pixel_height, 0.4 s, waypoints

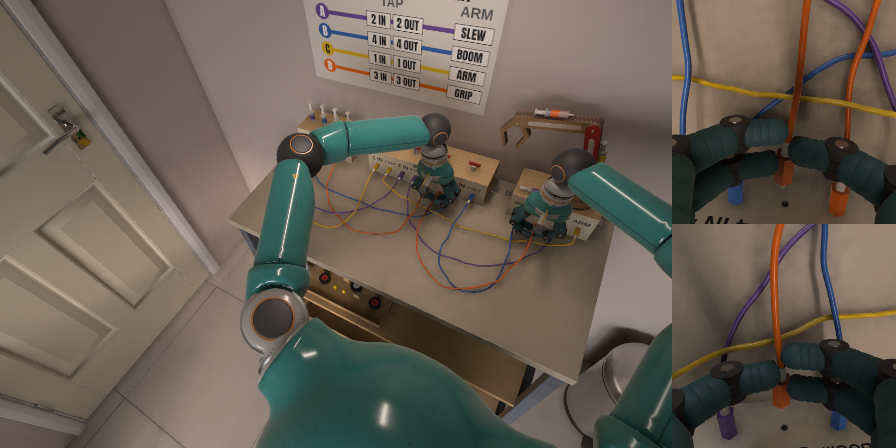R 370 789 529, -3 100 6, -86 -6 51, 1, tips 0 -11 129, 12 6 131, -12 9 131. L 167 791 656, 10 99 -2, -84 9 54, 2, tips 0 11 129, 12 -6 131, -12 -10 131. Base. Camera 826, -10 79 60, 99 12 0

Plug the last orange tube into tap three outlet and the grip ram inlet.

R531229029510496493499t500503498i500499499m500497498 L437197028506494496498t500498499i500501499m500503498 B500500500
